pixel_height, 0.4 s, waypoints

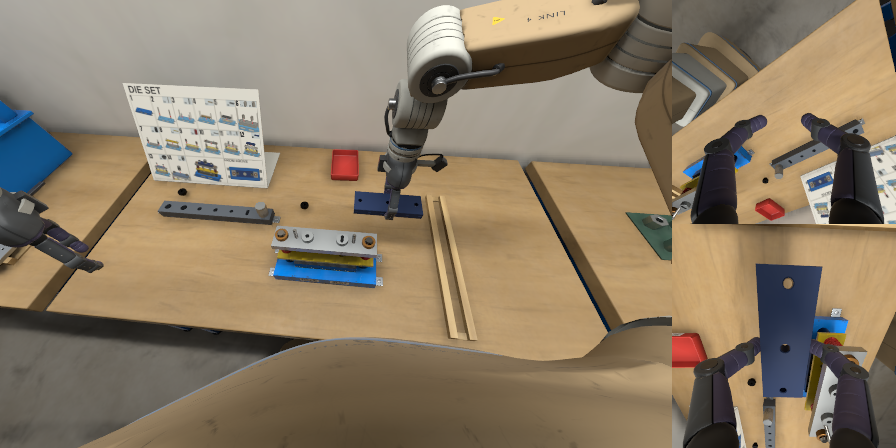R 124 419 338, 0 100 1, -10 1 -100, 49, tips 0 -32 145, 0 34 146. L -442 361 172, 0 100 0, -81 0 59, 40, tips 0 28 146, 0 -28 147. Base. Head -9 56. Camera 597, 0 83 55, 100 0 0

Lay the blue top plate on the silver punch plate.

R330211242499500500486t500533486i500451477 L084254235500500500501t500500500i500500500 B500500500
